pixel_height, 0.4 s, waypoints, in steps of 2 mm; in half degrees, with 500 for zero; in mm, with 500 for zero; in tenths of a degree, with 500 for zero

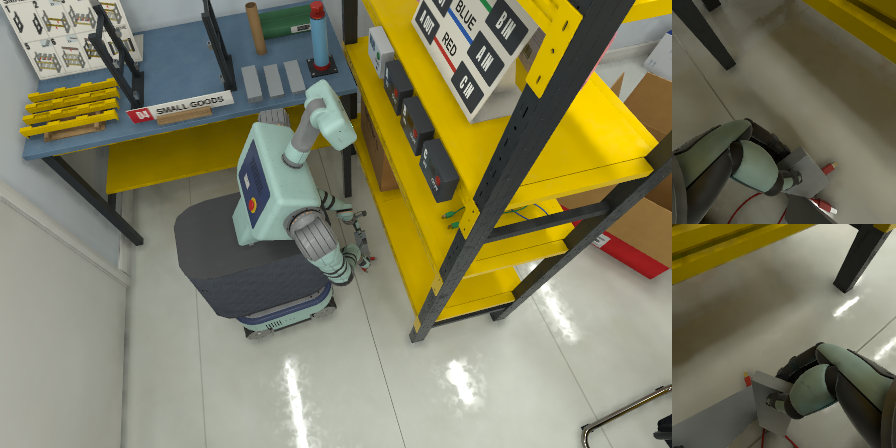R 60 1659 783, 2 72 70, 54 58 -61, 9, tips 13 28 104, 19 49 105, 4 51 105. L 44 1661 909, 39 73 -56, 8 -63 -77, 9, tips 13 -27 104, 17 -48 105, 4 -49 106. Base. Camera 1829, -4 86 50, 100 5 0

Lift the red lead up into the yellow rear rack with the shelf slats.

R363256085500500500491t504519492i498488495m500493497 L359233084500500500491t504480492i500510497m500508496 B500500500
